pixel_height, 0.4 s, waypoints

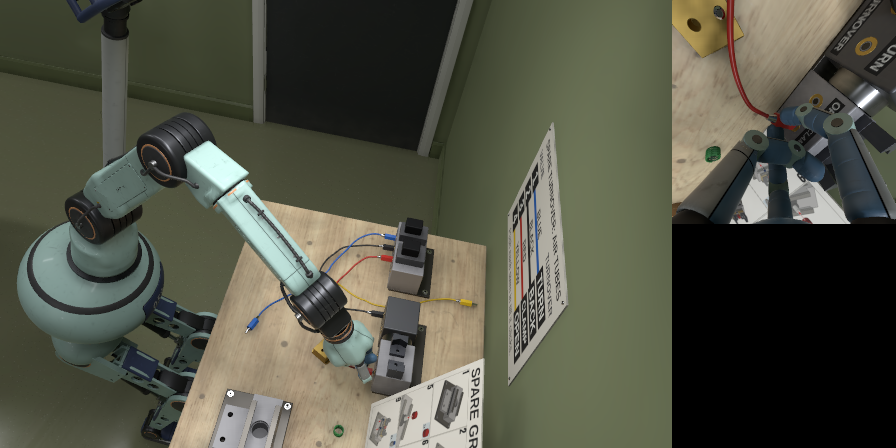R 161 1084 546, 43 90 -4, 90 -43 -6, 18, tips 0 28 101, 12 -2 142, -10 -5 142. Camera 1137, 7 76 64, 100 -10 0

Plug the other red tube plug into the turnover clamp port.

R363368053500500500485t500500501i492503496m506505497
